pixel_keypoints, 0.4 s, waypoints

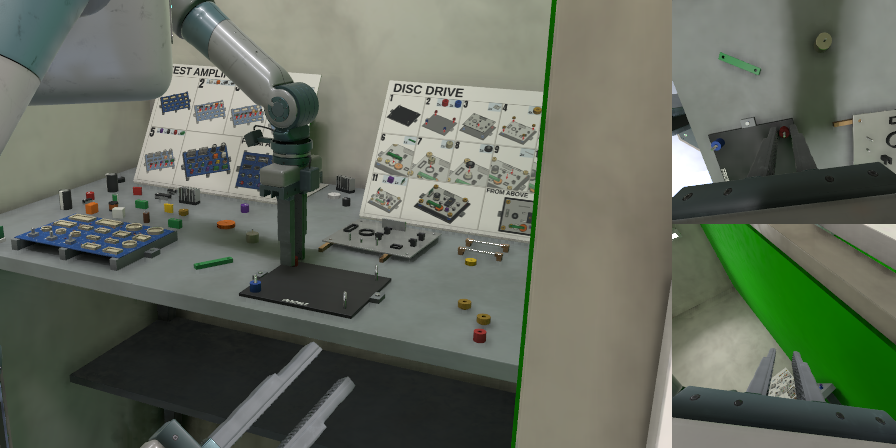R -12 130 696, 65 -62 44, 69 73 2, 30. L -75 54 1386, -1 95 31, 47 -27 84, 23. Base. Camera 512, 1 -95 -31

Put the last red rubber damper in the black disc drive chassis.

R389871500465692499505753500 L457409487463505489451516488 B500499500
